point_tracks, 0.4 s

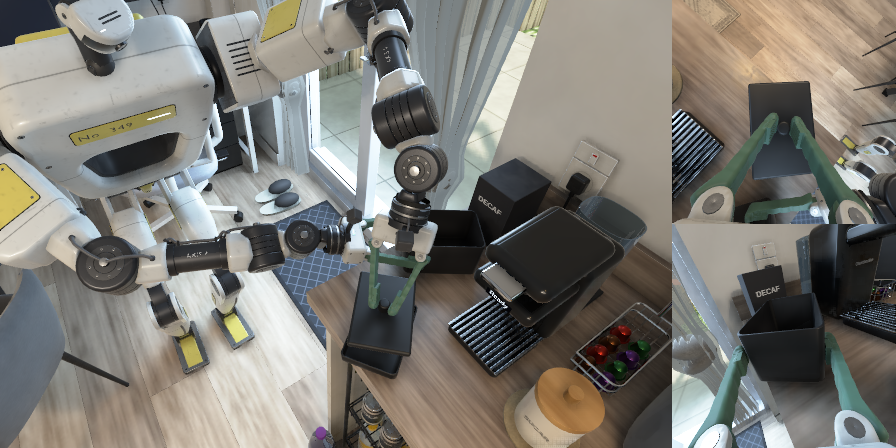R 168 35 926, 97 1 24, 15 74 -66, 116. L 87 139 741, -19 92 35, -92 -29 27, 19. Camera 748, 1 -69 -73
0: (358.9, 238.9, 0.898)
1: (402.5, 216.6, 0.971)
2: (419.2, 263.5, 0.882)
10: (400.4, 240.4, 0.699)
11: (373.5, 297.6, 0.746)
12: (394.4, 305.2, 0.736)

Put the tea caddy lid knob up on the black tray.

0: (358.8, 239.0, 0.898)
1: (403.8, 220.1, 0.964)
2: (417.8, 259.7, 0.889)
10: (405.0, 251.0, 0.711)
11: (376.7, 304.5, 0.760)
12: (390.1, 312.0, 0.750)
